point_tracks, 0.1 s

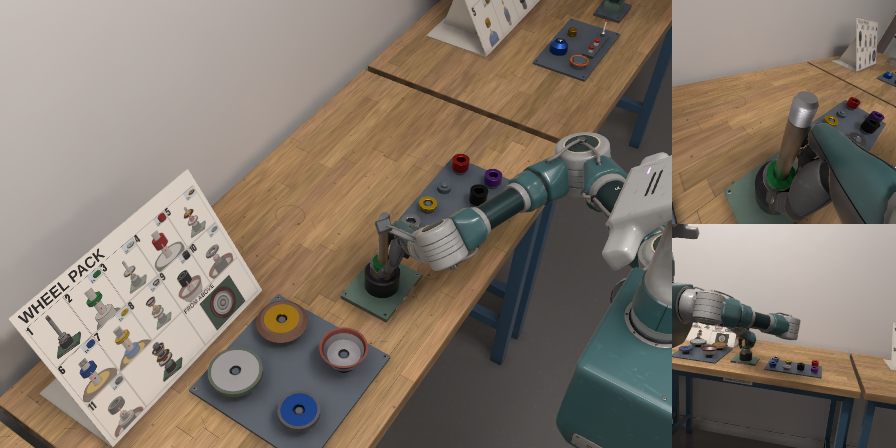R 94 72 1534, -42 60 68, 7 -72 69, 27, tips 15 18 124, 15 75 125, 6 45 63, -10 41 56, -22 42 51. Base. Camera 1244, -2 -69 -73
0: (412.3, 222.9, 1.453)
1: (382.2, 268.7, 1.518)
2: (382.9, 250.7, 1.550)
3: (0.015, 0.018, 0.124)
4: (0.015, 0.075, 0.125)
5: (0.006, 0.045, 0.063)
6: (-0.010, 0.041, 0.056)
7: (-0.022, 0.042, 0.051)
base: (0.000, 0.000, 0.000)

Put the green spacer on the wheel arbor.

0: (412.3, 222.8, 1.453)
1: (382.2, 270.6, 1.515)
2: (383.1, 248.7, 1.554)
3: (0.015, 0.012, 0.124)
4: (0.015, 0.083, 0.125)
5: (0.006, 0.044, 0.069)
6: (-0.010, 0.042, 0.061)
7: (-0.021, 0.040, 0.056)
